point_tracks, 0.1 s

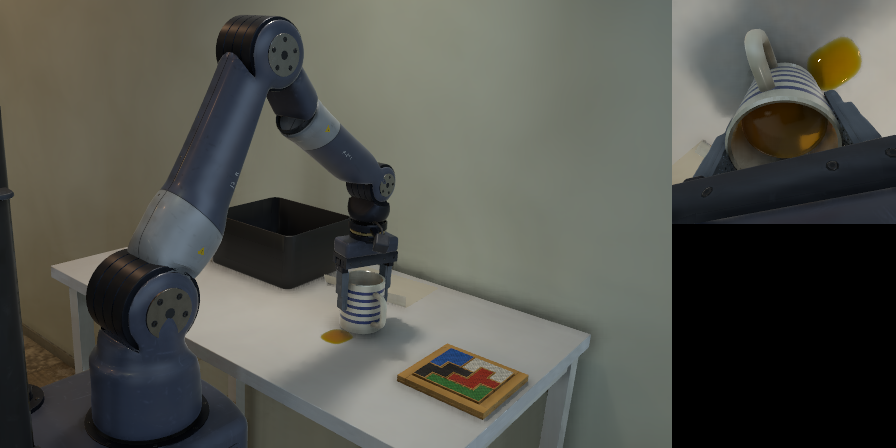R 49 138 1200, -5 96 29, -86 10 -50, 78. Base. Camera 534, 5 -96 -29
0: (365.9, 236.1, 1.165)
1: (383.5, 293.5, 1.224)
2: (339.0, 302.0, 1.175)
base: (0.000, 0.000, 0.000)

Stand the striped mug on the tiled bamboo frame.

0: (366.7, 229.6, 1.161)
1: (382.2, 287.9, 1.218)
2: (342.2, 295.5, 1.174)
base: (0.000, 0.000, 0.001)
